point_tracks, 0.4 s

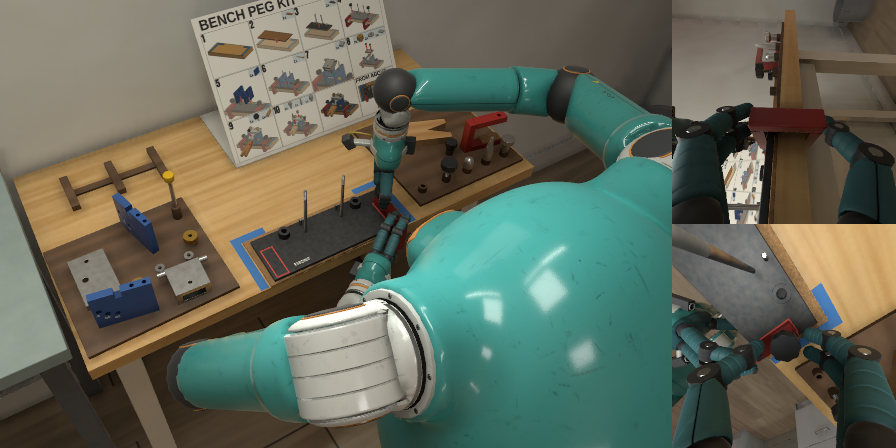R 90 -64 1219, -2 65 76, 5 -76 65, 43, tips 0 -31 145, 12 30 146, -12 30 147. L 118 18 1234, 43 -67 60, -4 65 76, 70, tips 0 47 146, 12 -40 147, -12 -40 146. Base. Camera 934, 3 -66 -75
0: (388.1, 142.1, 1.127)
1: (382.6, 201.4, 1.198)
2: (382.6, 177.2, 1.239)
3: (0.000, -0.031, 0.145)
4: (0.012, 0.030, 0.146)
5: (-0.012, 0.030, 0.147)
10: (371.4, 277.8, 1.162)
11: (393.7, 247.2, 1.269)
12: (398.9, 217.0, 1.200)
13: (0.000, 0.047, 0.146)
14: (0.012, -0.040, 0.147)
15: (-0.012, -0.040, 0.146)
base: (0.000, 0.000, 0.000)

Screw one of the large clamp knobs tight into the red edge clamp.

0: (389.0, 141.5, 1.127)
1: (396.8, 197.1, 1.205)
2: (370.7, 180.8, 1.232)
3: (0.000, -0.030, 0.145)
10: (371.4, 277.5, 1.162)
11: (394.2, 244.6, 1.262)
12: (398.5, 219.3, 1.205)
13: (0.000, 0.021, 0.143)
14: (0.012, -0.024, 0.144)
15: (-0.012, -0.023, 0.144)
